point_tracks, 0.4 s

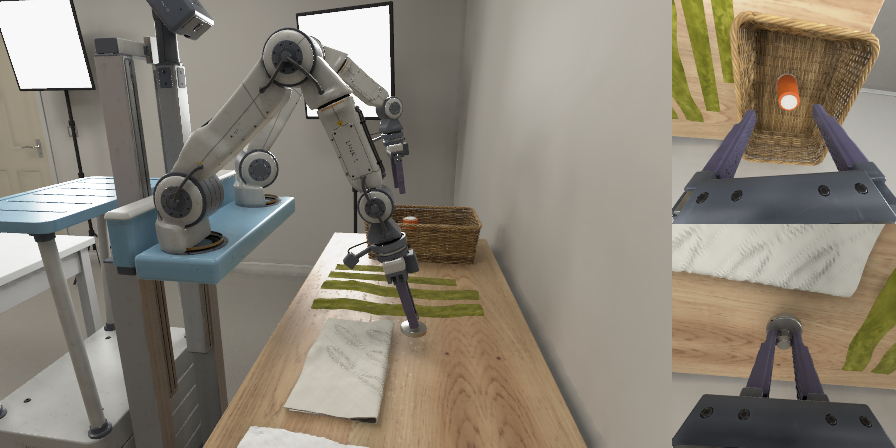R 152 186 847, 32 92 22, 16 -28 95, 20. L 201 -117 1351, 17 94 29, -5 -29 96, 76. Camera 1374, -1 -96 -28
0: (394.4, 262.4, 0.820)
1: (412.0, 322.0, 0.828)
2: (411.7, 312.1, 0.865)
10: (393.5, 148.3, 1.316)
11: (395.6, 183.0, 1.397)
12: (401.5, 189.2, 1.305)

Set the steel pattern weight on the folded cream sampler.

0: (346.9, 271.5, 0.797)
1: (364.7, 331.3, 0.810)
2: (366.9, 326.1, 0.829)
